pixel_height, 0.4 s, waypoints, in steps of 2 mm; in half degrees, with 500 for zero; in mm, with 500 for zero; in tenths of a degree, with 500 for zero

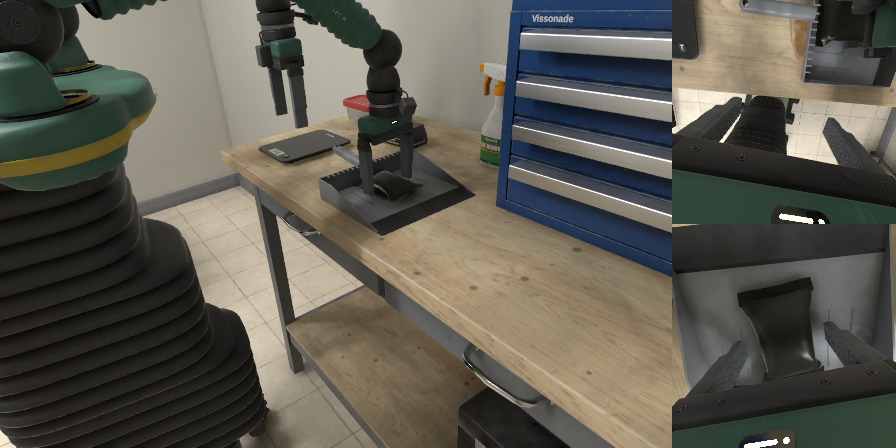R 72 388 886, -1 100 -1, -76 -1 -65, 103. L -115 233 903, 0 100 0, 42 0 -91, 110. Base. Camera 1318, -5 48 88, 99 10 0

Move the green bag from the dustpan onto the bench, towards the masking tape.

R388182461500500500500 L290114542500500500500
